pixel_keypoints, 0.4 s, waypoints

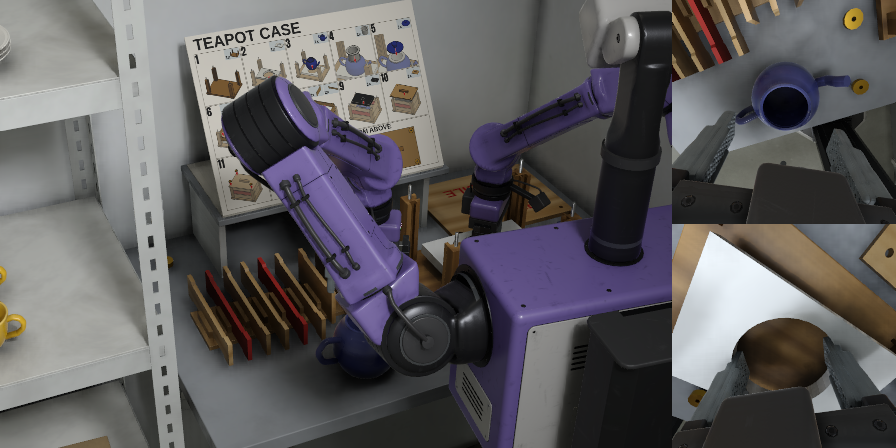R 261 49 1914, -1 84 54, 35 -51 79, 77. L 46 91 1661, -1 84 54, 100 6 -8, 94. Base. Camera 1133, 1 -84 -54

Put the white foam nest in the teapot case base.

R651471507637581504654533509 L531488500 B500500500
